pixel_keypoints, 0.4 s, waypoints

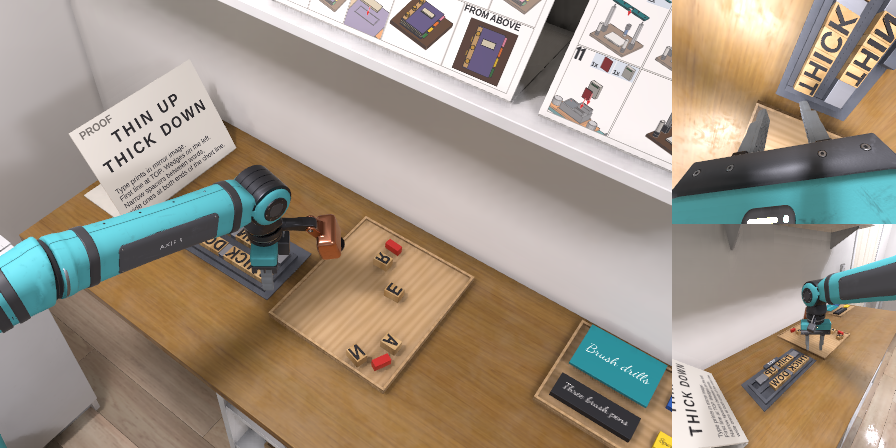R -132 98 1335, -1 66 75, -1 -75 66, 44. Base. Camera 1137, 1 -67 -75

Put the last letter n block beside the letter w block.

R489580443498657448481620445
